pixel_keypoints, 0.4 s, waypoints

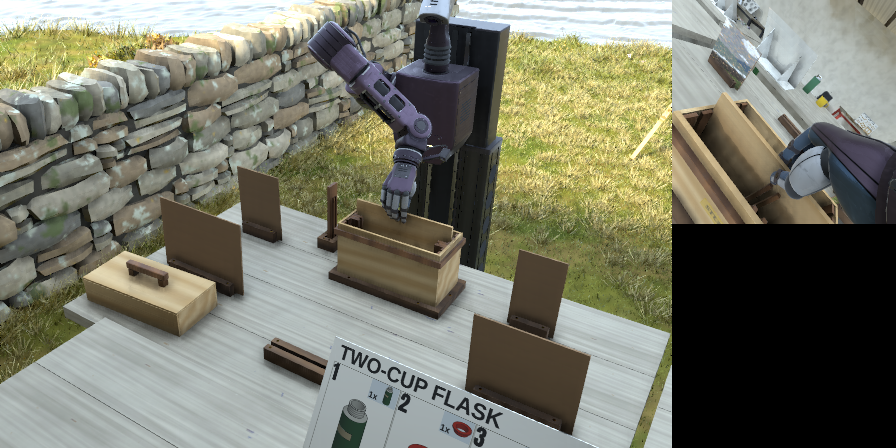R 148 -16 1499, -5 92 38, -35 34 -87, 0, tips 13 32 104, 18 45 105, 3 43 105, -10 40 102, -22 39 90. Base. Camera 893, 1 -87 -49

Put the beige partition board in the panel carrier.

R569413501566488501564492501t500505498i499496498m500499500r500500500
